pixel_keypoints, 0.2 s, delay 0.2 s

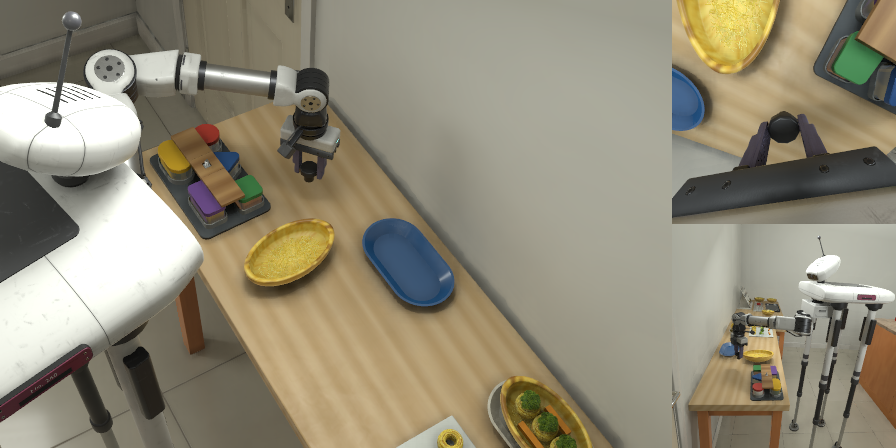R -55 -114 1742, -4 61 79, -94 -28 17, 38. Base. Camera 1418, 5 -61 -79

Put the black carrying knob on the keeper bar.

R462342491472404494449402488 B500500500
